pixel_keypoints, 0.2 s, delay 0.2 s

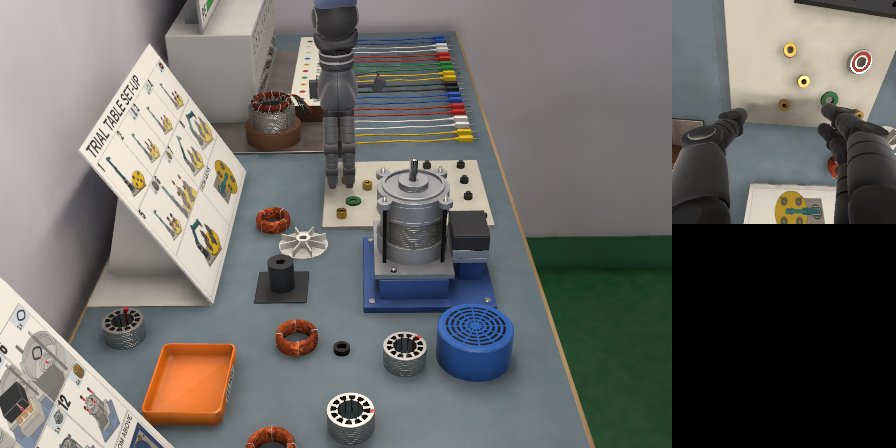R 7 -120 1457, 3 87 50, 2 50 -87, 101, tips 0 -63 183, 15 60 184, -15 60 184. Base. Camera 727, -3 -85 -53

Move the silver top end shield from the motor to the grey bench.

R501310500502374515504433484t500471494i500530494m500530494 B500500500
